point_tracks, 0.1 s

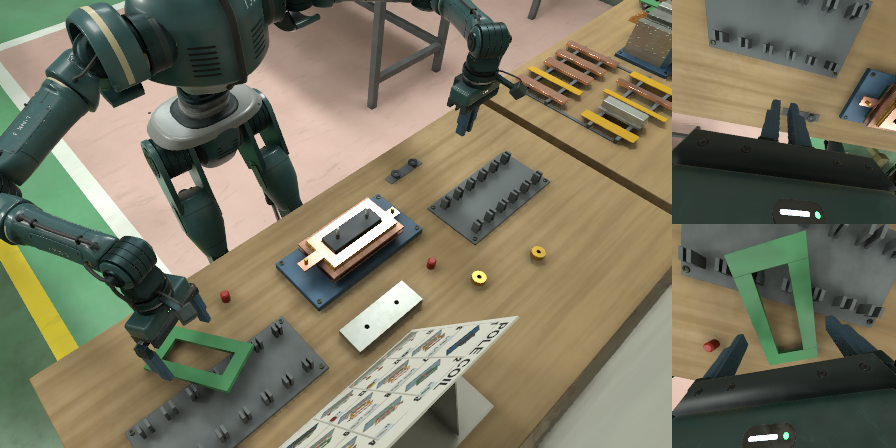R -260 209 864, 20 73 65, -35 68 -65, 109. L 283 -212 1096, -2 63 77, -74 51 -43, 12. Base. Camera 868, 1 -63 -78
0: (154.6, 300.1, 0.786)
1: (204.1, 313.9, 0.906)
2: (163.4, 376.2, 0.823)
10: (476.5, 79.9, 1.003)
11: (458.9, 129.6, 1.089)
12: (468.1, 123.5, 1.103)
base: (0.000, 0.000, 0.000)

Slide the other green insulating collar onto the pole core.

0: (155.2, 301.1, 0.788)
1: (204.5, 314.9, 0.908)
2: (164.0, 377.1, 0.824)
